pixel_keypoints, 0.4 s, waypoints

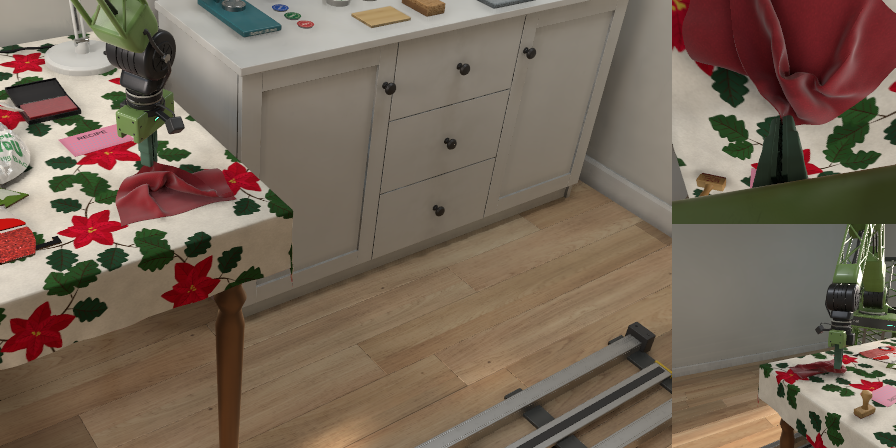R -348 -109 1615, -8 77 63, -44 54 -72, 2. Camera 1645, 8 -82 -57

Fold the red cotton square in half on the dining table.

R306332464311403472308411475
